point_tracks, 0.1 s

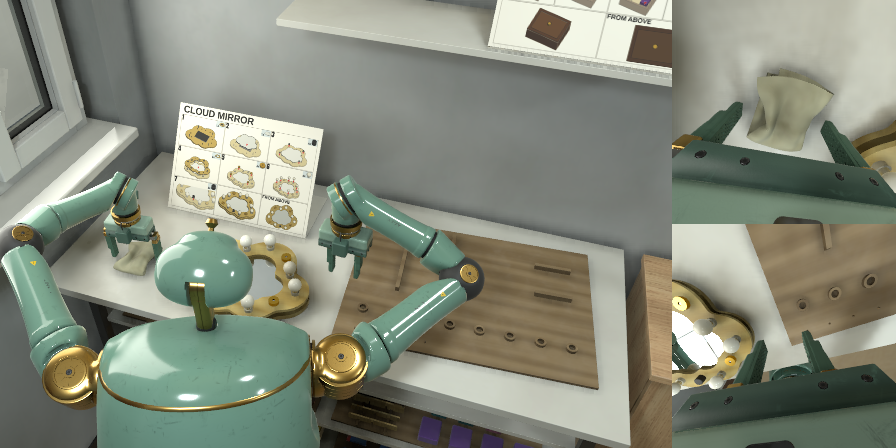R 19 103 1458, -2 76 65, 94 24 -25, 50. L -517 80 1652, -2 76 65, 98 13 -13, 110. Base. Camera 1163, 2 -76 -65
0: (344.9, 228.3, 1.380)
1: (329.2, 264.0, 1.467)
2: (357.7, 271.8, 1.449)
10: (126.9, 218.2, 1.575)
11: (159.5, 257.2, 1.644)
12: (112.3, 250.2, 1.661)
base: (0.000, 0.000, 0.000)

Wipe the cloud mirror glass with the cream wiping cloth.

0: (345.1, 228.2, 1.380)
1: (329.2, 264.0, 1.467)
2: (357.8, 271.9, 1.449)
10: (126.6, 217.1, 1.573)
11: (159.3, 256.2, 1.642)
12: (112.0, 249.2, 1.659)
